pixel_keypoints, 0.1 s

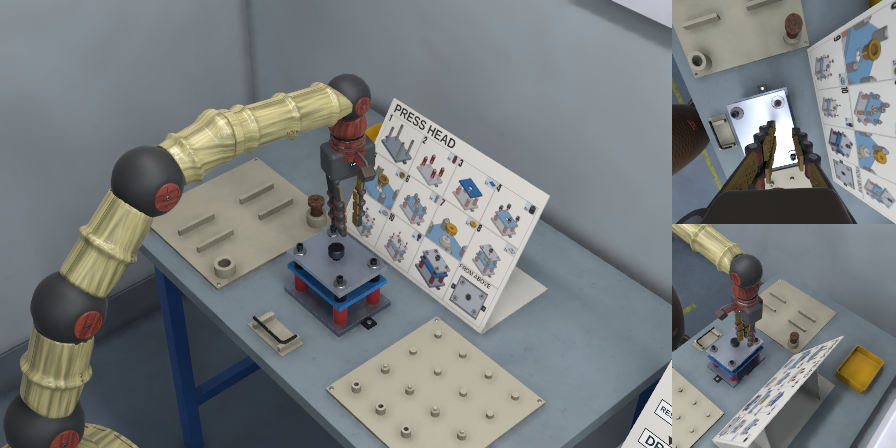R 23 -9 2010, 1 76 65, 89 -31 35, 25. Base. Camera 1470, -1 -76 -65

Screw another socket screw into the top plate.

R506413504499496502512478507 B500500500
